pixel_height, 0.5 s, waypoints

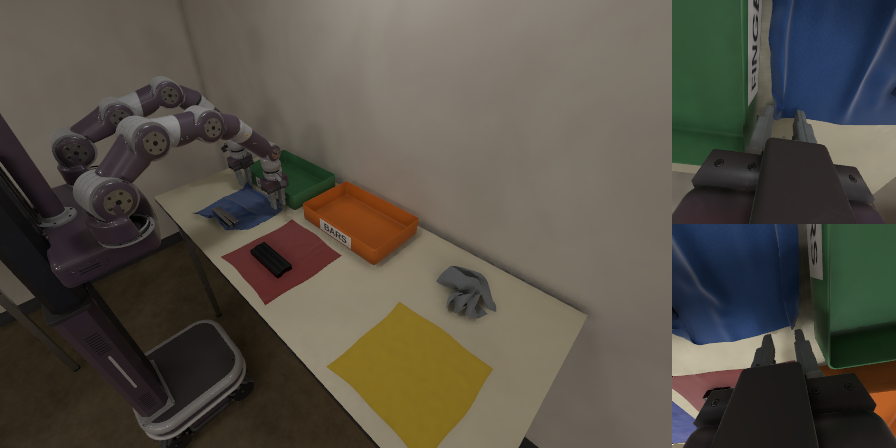R -248 712 1036, 0 100 0, 73 -1 69, 31. L -420 713 1218, 0 100 0, -73 0 -69, 30. Base. Camera 760, -2 62 78, 100 3 0

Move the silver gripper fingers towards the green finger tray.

R263198097500500501510 L233176097500500500510 B500500500
